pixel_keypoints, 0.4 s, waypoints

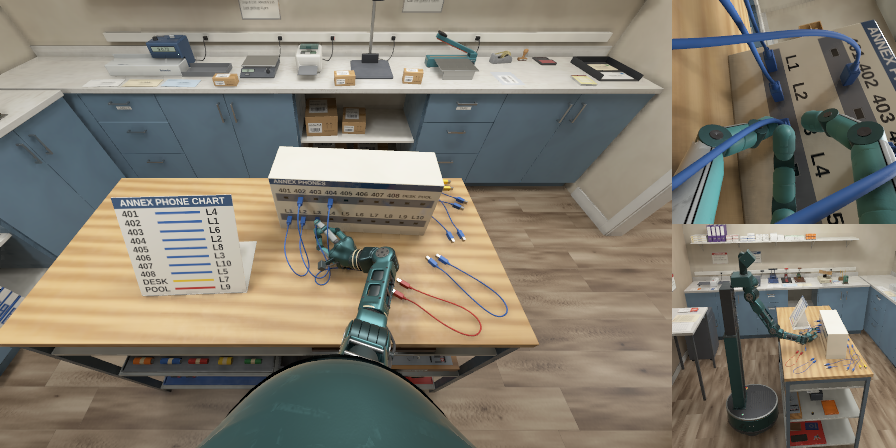R -50 12 847, -64 -63 44, 55 -77 -31, 20, tips 0 -16 153, 24 14 153, 10 -6 134. Base. Head 0 50. Camera 720, 0 -64 -77

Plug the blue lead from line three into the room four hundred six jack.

R545546442512515448521496444t500499500i500500500m501500499 B500500500
